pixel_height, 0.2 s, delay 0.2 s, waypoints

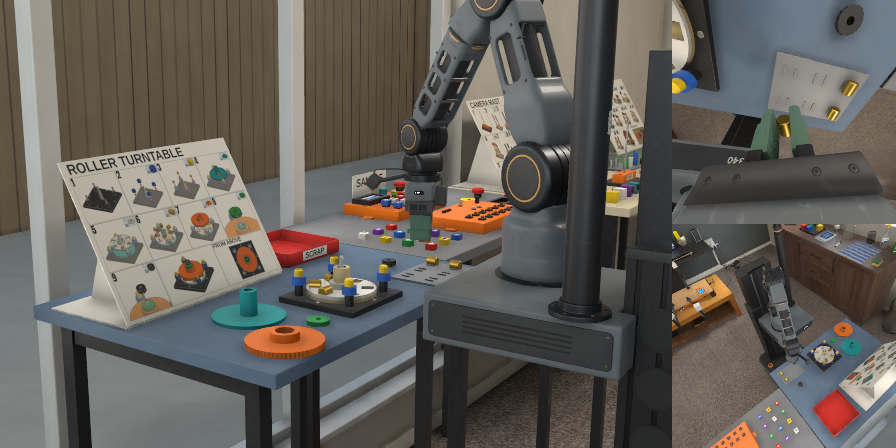R 166 400 1738, 0 100 -1, 21 1 98, 17. Base. Camera 496, 0 22 98, 100 0 0

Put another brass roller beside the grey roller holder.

R441252049500545499483 B500500500
